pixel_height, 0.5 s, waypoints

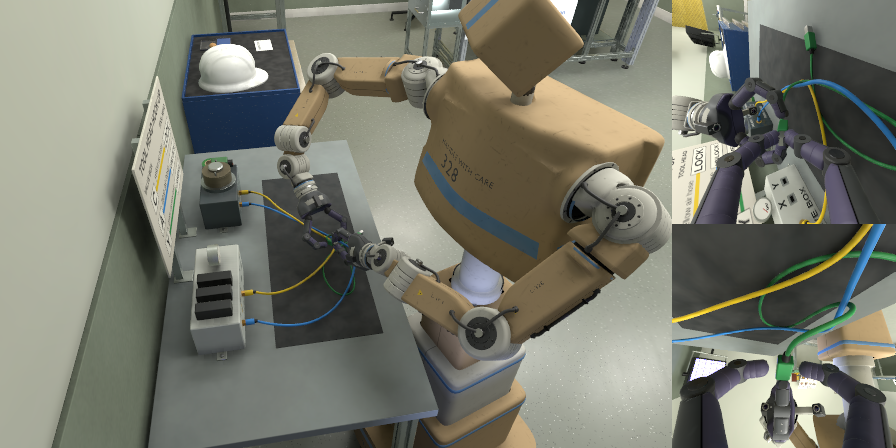R -14 880 924, 44 62 -65, 83 0 56, 30, tips 0 -24 130, 0 23 131. L -4 864 909, -50 46 73, 26 89 -38, 2, tips 0 7 146, 0 -11 146. Base. Camera 975, -1 66 75, 100 1 0

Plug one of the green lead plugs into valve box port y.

R332244095500500500499t500500500i500500500 L336243111500500500498t500473483i500539473 B500500500
